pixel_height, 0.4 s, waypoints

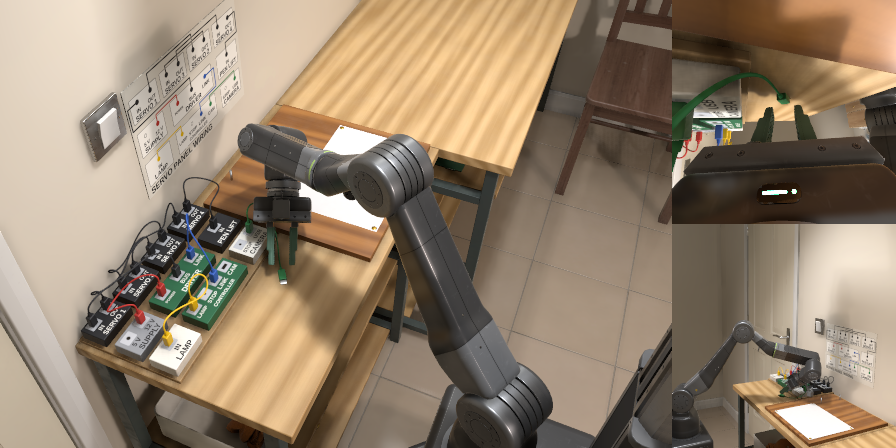R -99 1009 863, -1 64 -77, 100 0 -1, 29. Base. Camera 1045, 0 72 69, 100 -1 0

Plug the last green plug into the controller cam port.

R281269016499499501500 B500500500
